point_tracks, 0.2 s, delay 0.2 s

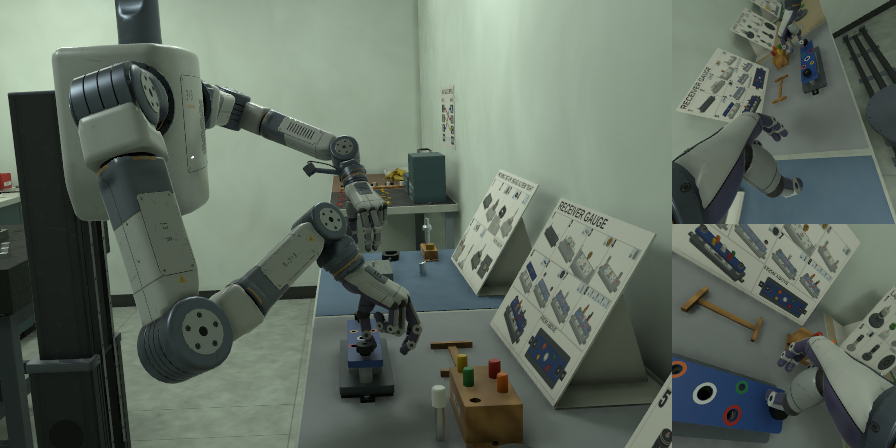R 86 197 1189, 5 98 17, 97 -1 -23, 40, tips 22 20 124, 24 75 125, 6 74 126, -10 40 66, -21 39 60. L 62 41 1644, 5 98 16, -41 -13 90, 68, tips 15 -5 124, 23 -88 125, 6 -88 125, -10 -40 65, -22 -39 59. Base. Camera 475, -5 -99 -16
0: (384.6, 271.8, 1.169)
1: (369.2, 342.1, 1.195)
2: (405.3, 343.2, 1.182)
3: (0.022, 0.020, 0.124)
4: (0.024, 0.075, 0.125)
5: (0.006, 0.074, 0.126)
6: (-0.010, 0.040, 0.066)
7: (-0.021, 0.039, 0.060)
10: (359.5, 188.9, 1.624)
11: (353.6, 238.3, 1.684)
12: (370.8, 244.1, 1.604)
13: (0.015, -0.005, 0.124)
14: (0.023, -0.088, 0.125)
15: (0.006, -0.088, 0.125)
16: (-0.010, -0.040, 0.065)
17: (-0.022, -0.039, 0.059)
base: (0.000, 0.000, 0.000)

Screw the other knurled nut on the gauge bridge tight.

0: (383.5, 273.9, 1.155)
1: (369.6, 346.2, 1.175)
2: (402.4, 344.7, 1.175)
3: (0.012, 0.025, 0.123)
10: (359.4, 188.7, 1.622)
11: (353.6, 238.1, 1.682)
12: (370.7, 244.0, 1.603)
15: (0.007, -0.089, 0.125)
17: (-0.021, -0.039, 0.059)
